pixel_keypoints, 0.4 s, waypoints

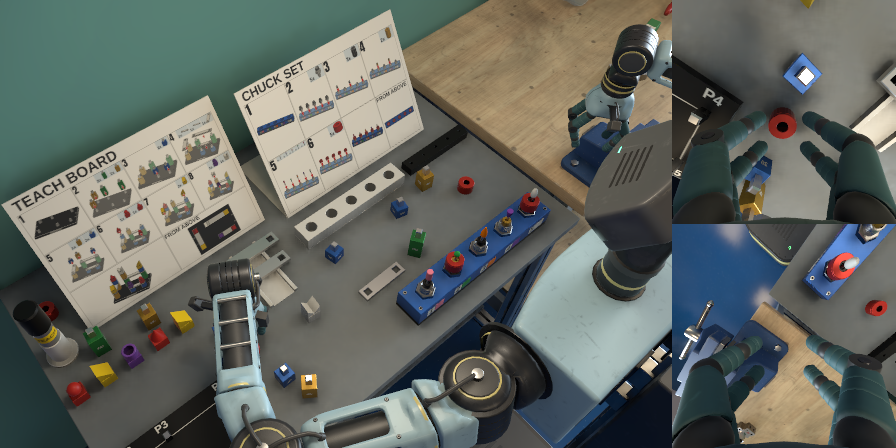R 519 -176 1259, 0 57 82, -98 -16 11, 44, tips 18 -30 131, 19 30 131, -19 30 131, -19 -30 131. L -165 217 1156, 0 57 82, 23 -80 56, 36, tips 19 26 131, 19 -26 131, -19 -26 131, -19 26 131. Base. Camera 1119, 0 -57 -82

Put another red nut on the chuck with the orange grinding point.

R774304500770373500735366500t500499500i500500500m500500500r500500500 L404631505416655503408692506t500495500i500505500m500505500r500495500 B500500500
